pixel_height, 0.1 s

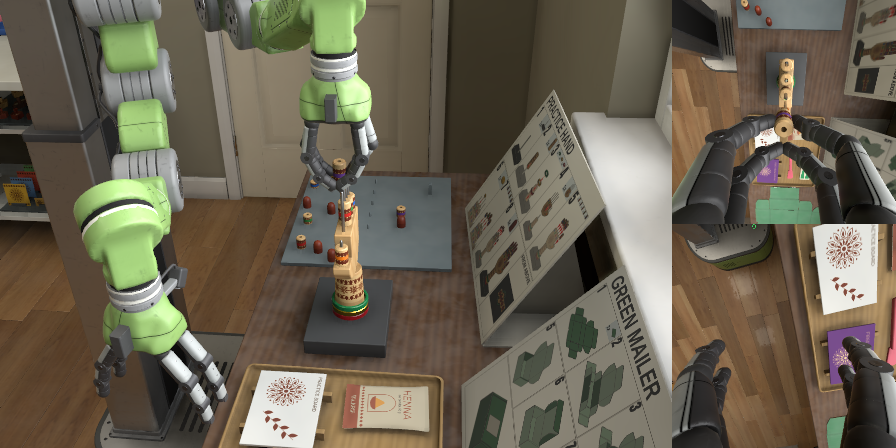R -250 637 638, 0 100 1, 94 1 -33, 126, tips 18 -74 147, 18 74 147, -18 74 147, -18 -74 147. L -18 464 867, -1 100 2, 99 1 -13, 13, tips 18 14 146, 18 -15 145, -18 -6 146, -18 5 146. Base. Camera 771, -2 53 85, 100 5 0

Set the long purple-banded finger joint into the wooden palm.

R160389134i500500500m500500500 L339177304498500499487t500493497i500511496m500513494r500487493
